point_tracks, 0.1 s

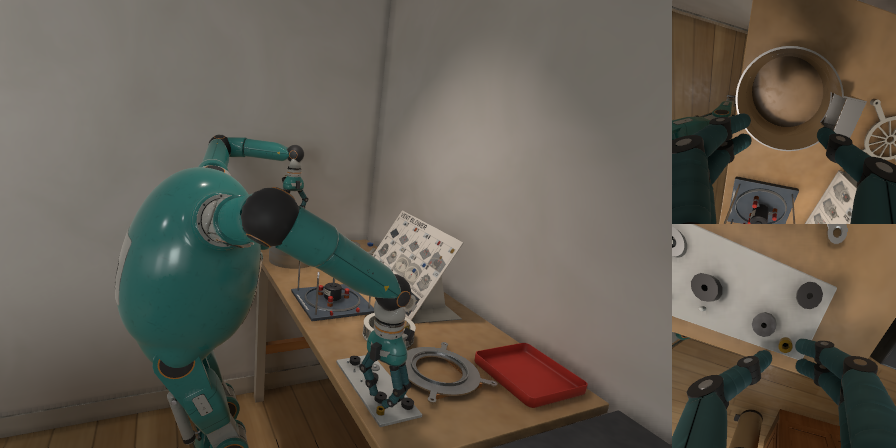R 97 359 876, -6 96 27, 72 23 -66, 23, tips 0 -21 145, 12 20 147, -12 19 146. L -180 -53 1709, -8 96 26, 82 -9 56, 68, tips 0 43 145, 12 -42 147, -12 -42 147. Base. Camera 615, 8 -96 -25
0: (386.1, 342.8, 0.844)
1: (372.8, 388.0, 0.890)
2: (389.0, 398.2, 0.862)
3: (0.000, -0.021, 0.145)
4: (0.012, 0.020, 0.147)
5: (-0.012, 0.019, 0.146)
10: (292.7, 181.4, 1.678)
11: (300.6, 209.4, 1.734)
12: (281.8, 210.9, 1.685)
13: (0.000, 0.043, 0.145)
14: (0.012, -0.042, 0.147)
15: (-0.012, -0.042, 0.147)
base: (0.000, 0.000, 0.000)

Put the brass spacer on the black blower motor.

0: (385.7, 344.6, 0.845)
1: (372.3, 389.7, 0.892)
2: (388.5, 400.0, 0.863)
5: (-0.012, 0.020, 0.146)
10: (292.7, 181.4, 1.678)
11: (300.7, 209.4, 1.734)
12: (281.7, 210.9, 1.684)
15: (-0.012, -0.043, 0.147)
